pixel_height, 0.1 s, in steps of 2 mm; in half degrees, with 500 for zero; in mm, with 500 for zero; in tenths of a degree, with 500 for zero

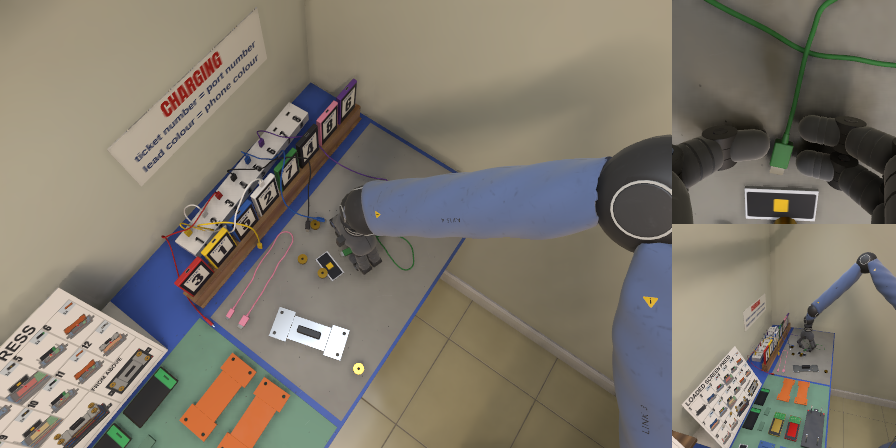R 50 1053 332, -1 100 0, 59 1 -80, 21, tips 0 -23 158, 15 21 160, -15 21 160. Base. Camera 1880, 1 94 35, 100 -1 0

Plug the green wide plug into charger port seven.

R351249414500506500500t500500501i500500500 B500500500
